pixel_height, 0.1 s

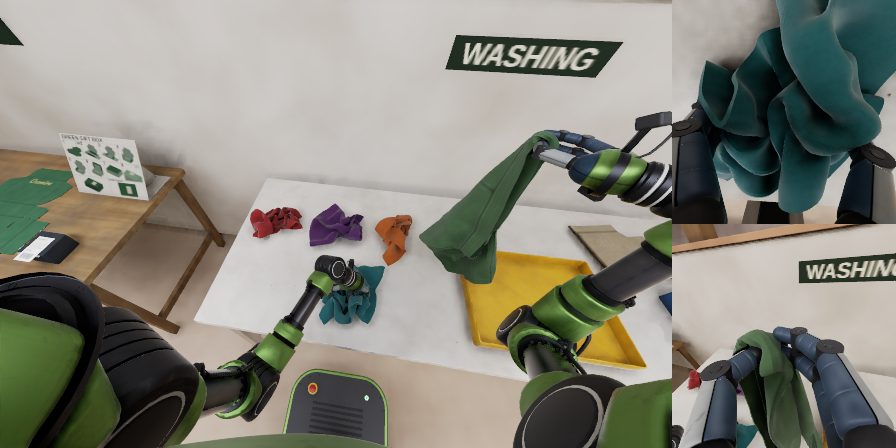R 400 249 393, -15 17 97, 99 0 15, 0, tips 0 -15 143, 12 -3 144, -12 -4 145. L 52 864 340, 0 100 9, 99 1 -14, 123, tips 0 70 145, 12 -70 147, -12 -70 146. Base. Head 8 52. Camera 889, 0 79 61, 100 0 0

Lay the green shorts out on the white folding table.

R546140640t500525486i500482489m500480487 L349291027500500499499t500500500i500501500m500502500 B500500500
